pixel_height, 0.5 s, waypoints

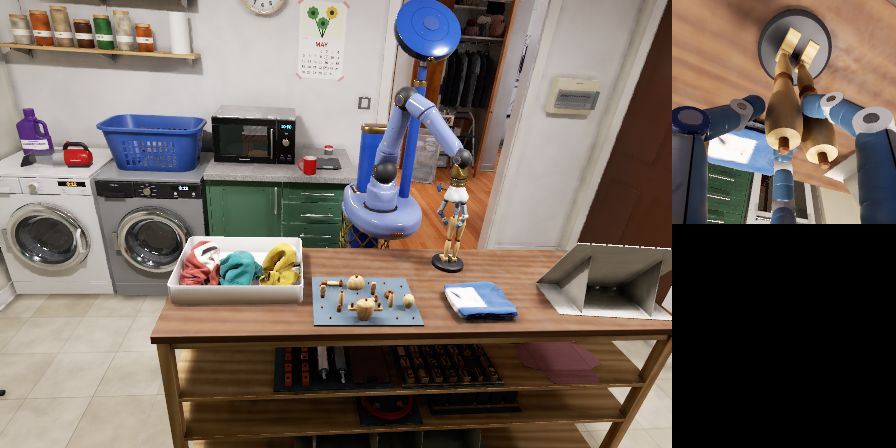R 503 660 1424, 5 100 -8, 100 -5 3, 36, tips 0 -26 146, 22 12 146, -23 12 146. Base. Camera 860, 3 44 90, 100 -7 0

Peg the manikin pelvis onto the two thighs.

R453217216500500500505t500498500i502502500m498502500 B500500500
